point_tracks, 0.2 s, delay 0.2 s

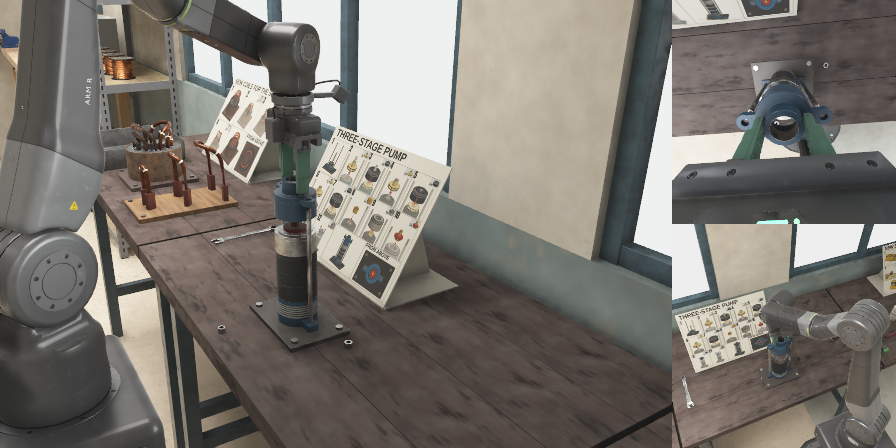R -71 -72 1078, 0 93 37, 51 32 -80, 46. Base. Camera 606, 0 -93 -37
0: (292.1, 111.4, 1.033)
1: (285.3, 176.1, 1.104)
2: (302.8, 186.2, 1.051)
base: (0.000, 0.000, 0.000)

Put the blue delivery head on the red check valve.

0: (291.8, 111.7, 1.034)
1: (286.3, 177.1, 1.100)
2: (301.2, 185.7, 1.056)
